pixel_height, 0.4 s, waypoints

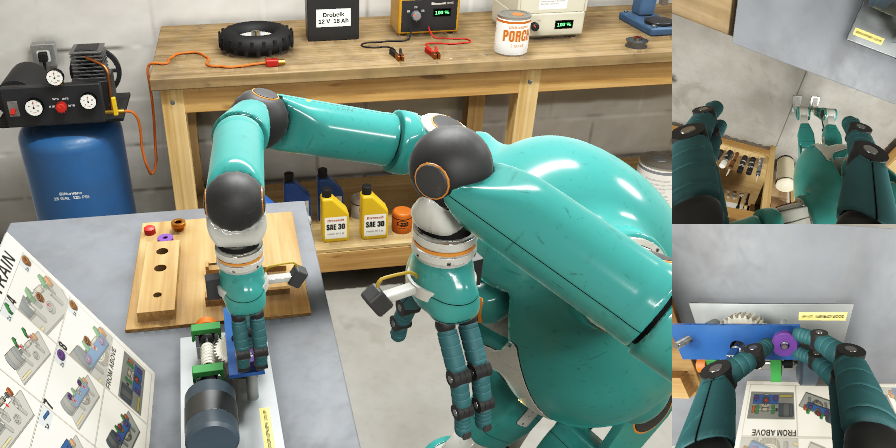R -122 651 756, 1 100 0, 24 0 -97, 18, tips 0 -19 145, 12 17 146, -12 16 146. L 97 513 566, 0 100 0, -41 0 91, 126, tips 0 75 145, 12 -74 147, -12 -74 147. Base. Camera 742, 0 51 86, 100 1 0

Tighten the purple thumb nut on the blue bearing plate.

R249351092501612500485t500522491i500484494m500485495 L433372228 B500500500
